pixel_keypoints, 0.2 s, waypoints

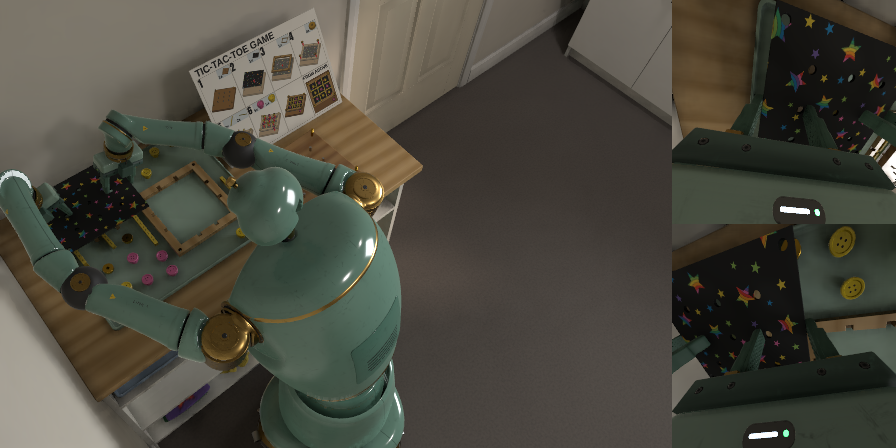R -574 -107 1563, -29 57 77, 71 -41 57, 58. L -706 -12 1497, 6 32 95, 76 -63 17, 57. Base. Camera 1386, 5 -53 -85

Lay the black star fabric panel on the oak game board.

R283394500270446501294432498 L197466501234477500210503502 B497495500
